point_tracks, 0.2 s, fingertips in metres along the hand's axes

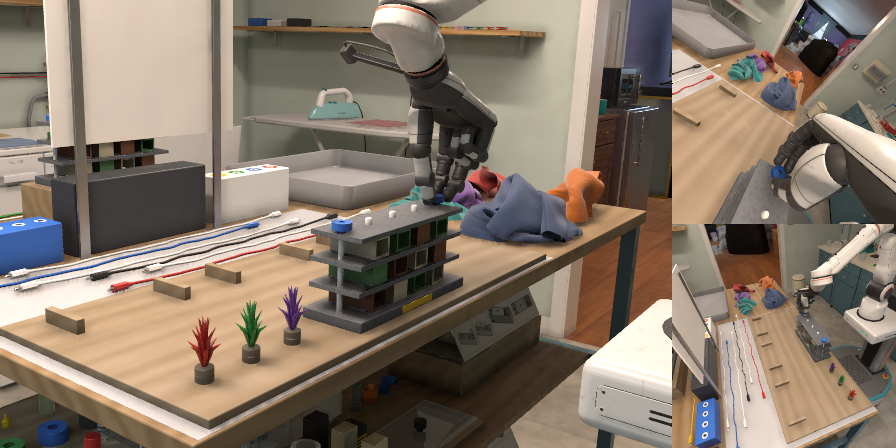R 157 -53 1208, -4 97 23, 65 -15 74, 17, tips 21 47 176, 33 87 178, 9 83 176, -15 61 79, -32 59 72. Base. Camera 1233, 3 -97 -23
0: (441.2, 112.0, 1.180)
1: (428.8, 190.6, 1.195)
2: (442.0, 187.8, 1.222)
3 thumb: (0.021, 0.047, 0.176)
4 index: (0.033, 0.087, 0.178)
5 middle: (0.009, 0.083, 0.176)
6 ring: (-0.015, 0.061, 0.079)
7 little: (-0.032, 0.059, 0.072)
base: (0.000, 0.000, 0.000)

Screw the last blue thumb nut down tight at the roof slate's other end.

0: (439.2, 112.2, 1.183)
1: (428.0, 189.6, 1.206)
2: (440.5, 189.0, 1.215)
3 thumb: (0.027, 0.064, 0.170)
4 index: (0.032, 0.077, 0.175)
5 middle: (0.009, 0.080, 0.175)
7 little: (-0.030, 0.059, 0.073)
